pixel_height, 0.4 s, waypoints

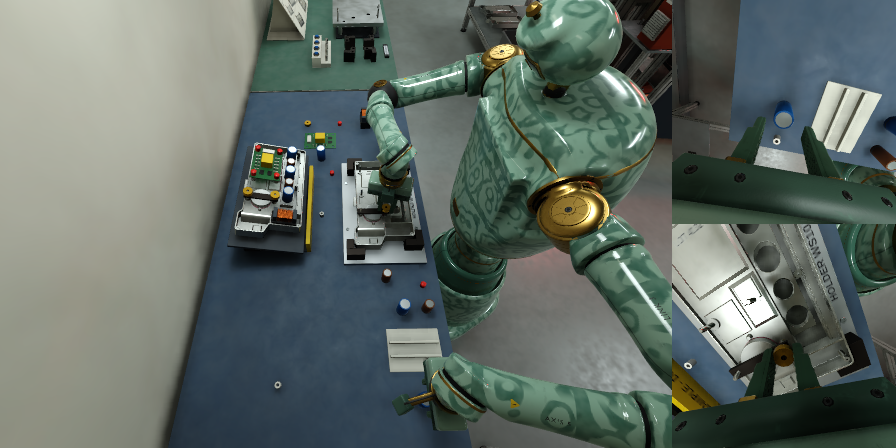R 134 732 533, 0 100 0, 96 0 -27, 23. L 183 730 53, 0 100 0, -1 0 100, 47. Base. Camera 819, -1 84 55, 100 1 0

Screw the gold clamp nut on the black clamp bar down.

R386207087500499499510 L430397088 B500500500
